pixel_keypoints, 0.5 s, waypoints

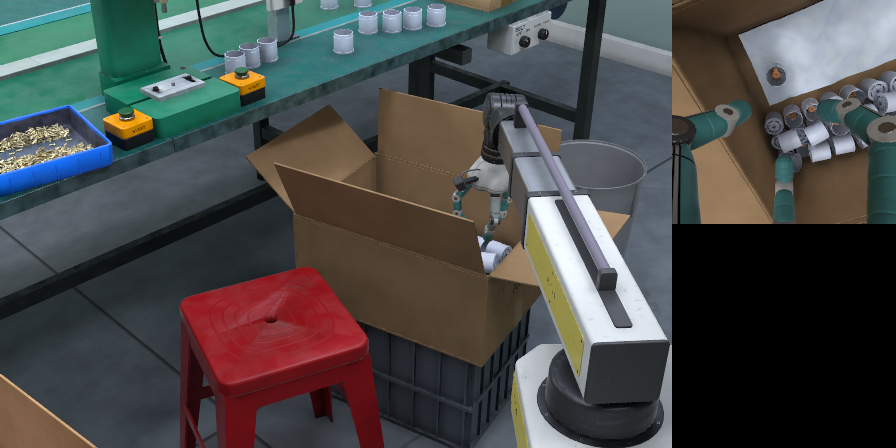R 295 0 1907, -9 86 51, -13 -52 85, 64, tips 0 -40 146, 35 20 147, -34 20 147. Camera 1513, -2 -86 -51

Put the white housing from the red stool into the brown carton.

R656385485651479487640451485t500501500i500500500m500500500
